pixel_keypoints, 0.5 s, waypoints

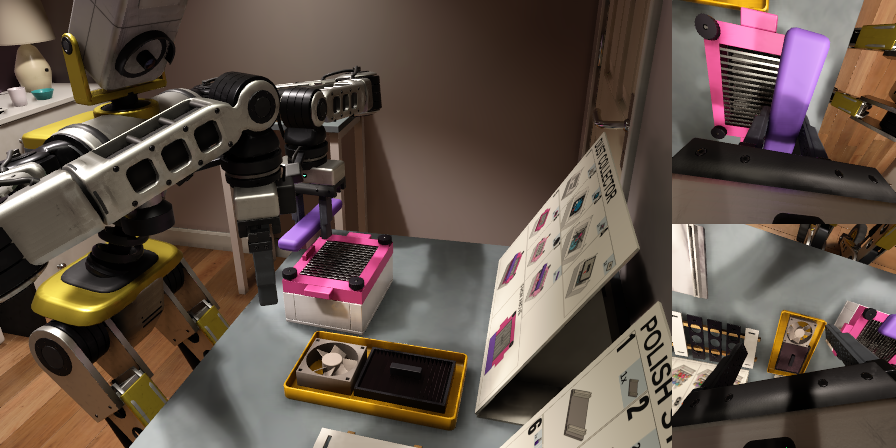R -87 56 708, 6 90 43, -15 -41 90, 110. L -39 9 973, 6 90 42, -91 -13 39, 37. Base. Camera 1351, -6 -90 -43

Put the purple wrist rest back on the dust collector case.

R419430500432607500428531500 L468423506460518503487523508 B499500500
